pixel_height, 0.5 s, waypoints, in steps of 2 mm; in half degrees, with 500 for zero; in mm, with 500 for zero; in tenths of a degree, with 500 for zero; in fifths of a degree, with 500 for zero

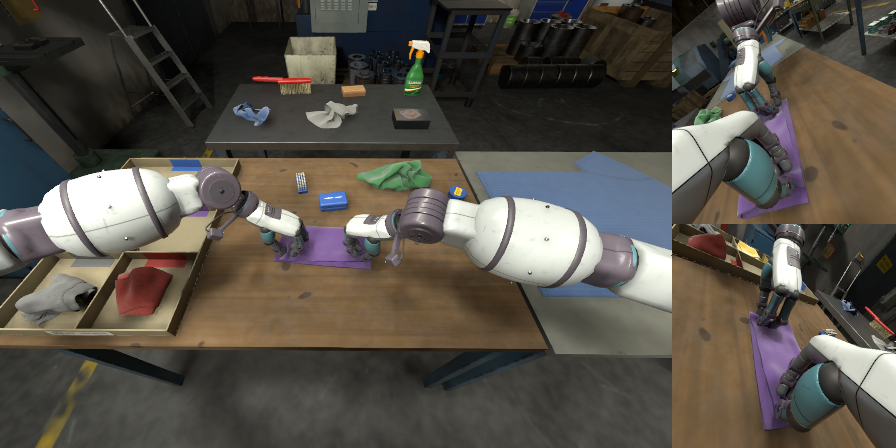R 67 584 378, 0 100 0, -76 0 65, 7, tips 22 45 152, 30 72 154, 6 73 154. L -133 583 391, 0 100 0, -100 0 -10, 9, tips 22 -44 153, 30 -73 154, 6 -73 154. Base. Head 0 50. Camera 1410, 0 77 64, 100 0 0

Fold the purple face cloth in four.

R360253413500500500538t499483501i500522501m500521501 L285249414500500500534t499514501i499480500m500480500 B499500500 E499500
